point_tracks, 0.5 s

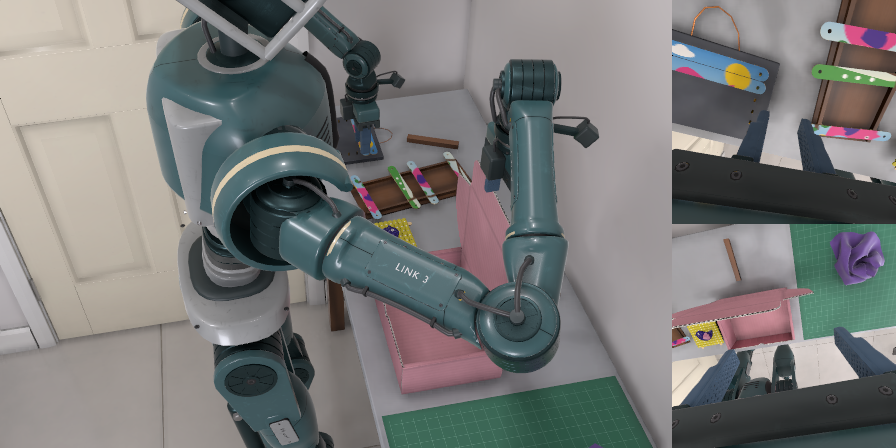R 241 -18 1095, 3 72 69, 23 67 -71, 110. L 58 -179 1717, 3 72 69, 24 67 -70, 34. Base. Camera 1141, -3 -72 -69
0: (518.8, 141.9, 1.012)
1: (490.3, 180.5, 1.141)
2: (526.5, 241.9, 1.050)
10: (361.2, 95.4, 1.634)
11: (364.9, 148.5, 1.698)
12: (358.4, 133.8, 1.736)
base: (0.000, 0.000, 0.000)

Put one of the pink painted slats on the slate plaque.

0: (518.9, 142.0, 1.012)
1: (490.4, 180.6, 1.141)
2: (526.6, 242.0, 1.049)
10: (362.2, 106.1, 1.608)
11: (370.2, 158.3, 1.675)
12: (355.2, 145.7, 1.708)
